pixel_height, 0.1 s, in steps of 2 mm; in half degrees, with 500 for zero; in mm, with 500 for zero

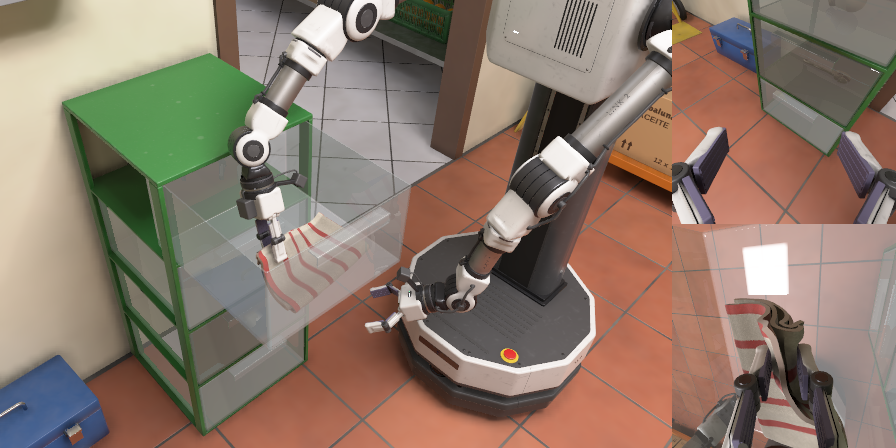R -87 843 891, 22 93 -30, -64 37 67, 23. L 122 1082 956, -88 45 13, 15 0 99, 96. Camera 1580, 3 65 76, 100 -4 0

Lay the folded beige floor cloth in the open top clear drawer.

R273251369500500500499 L368309249
